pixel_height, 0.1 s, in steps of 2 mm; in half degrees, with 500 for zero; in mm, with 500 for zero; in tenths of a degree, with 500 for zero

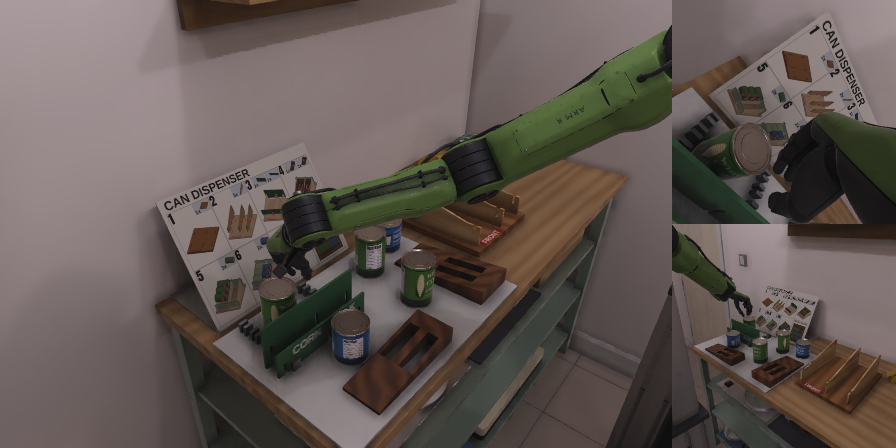R -84 575 777, 29 91 29, -72 0 70, 20, tips 15 30 124, 24 64 125, 7 64 125, -10 40 66. Base. Camera 1541, -1 52 86, 100 2 0

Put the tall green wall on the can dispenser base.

R302267485499500501499t500500500i500499499m500500500r500500500 B460500499
